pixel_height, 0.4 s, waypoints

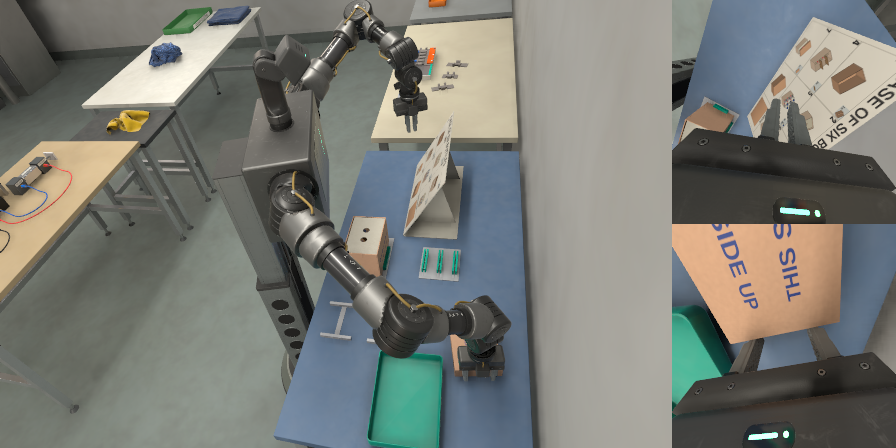R 186 1199 592, 1 100 0, 100 -1 -7, 60. L 118 925 1416, 0 100 0, 99 0 15, 12. Base. Camera 1222, -12 69 72, 99 17 0

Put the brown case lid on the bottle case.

R475355023500504500500 L411127297 B500500500
